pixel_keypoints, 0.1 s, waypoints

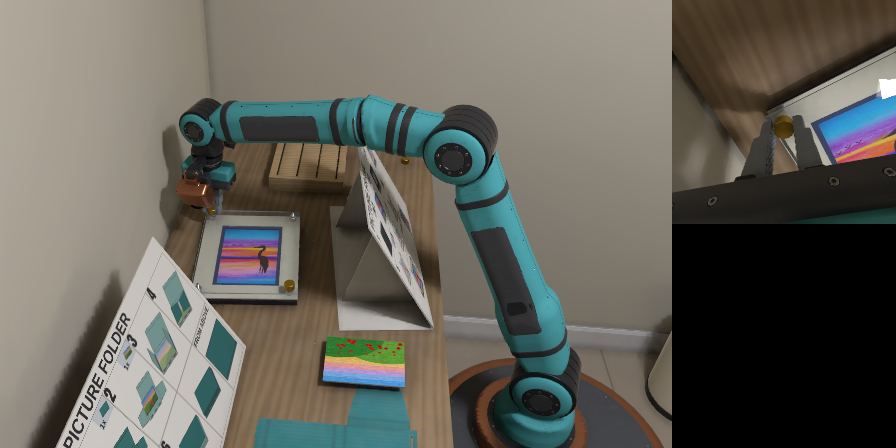R -289 -39 1569, -4 79 61, 97 18 -16, 21. Base. Camera 1001, 4 -79 -61

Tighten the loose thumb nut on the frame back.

R372409501365471500387476501 B500500500
